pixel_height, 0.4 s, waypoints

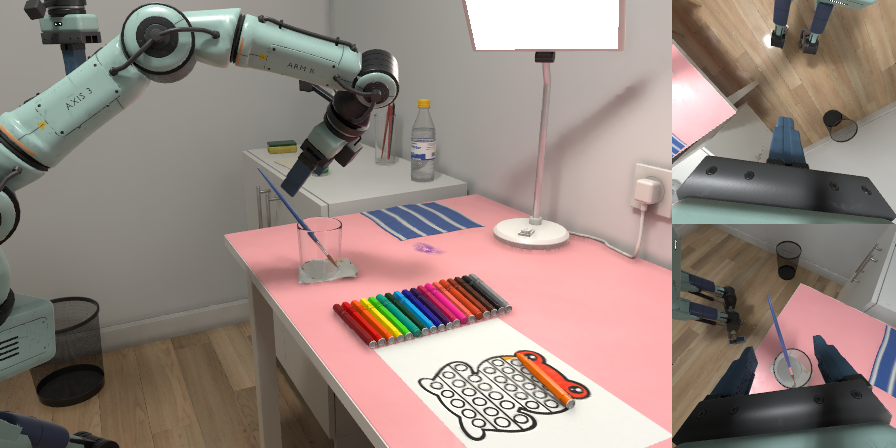R -59 239 963, -52 74 44, 48 -17 86, 79. L -485 91 1123, 0 100 0, -93 0 37, 0. Camera 425, -1 32 95, 100 3 0

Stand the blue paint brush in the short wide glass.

R313136254500500500515 L078083334499499500500
